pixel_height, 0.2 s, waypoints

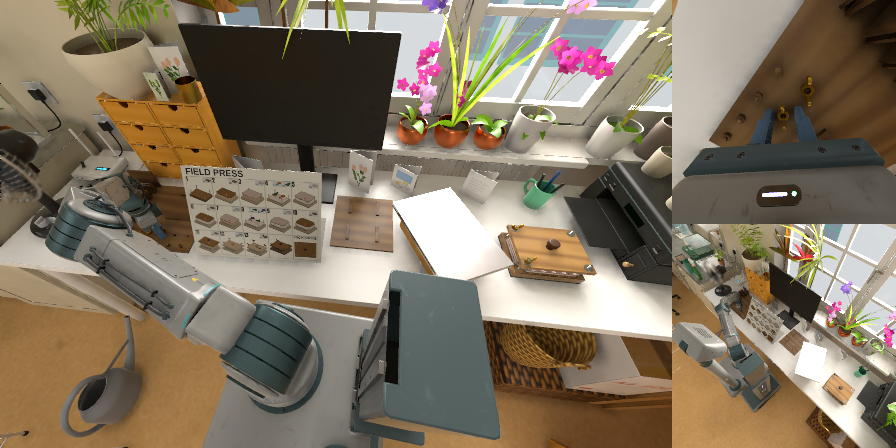R -621 752 538, 0 100 0, -63 0 77, 30. Base. Head -80 53. Camera 773, 0 80 61, 100 0 0

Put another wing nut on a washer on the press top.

R160231020500499500470 B500500500
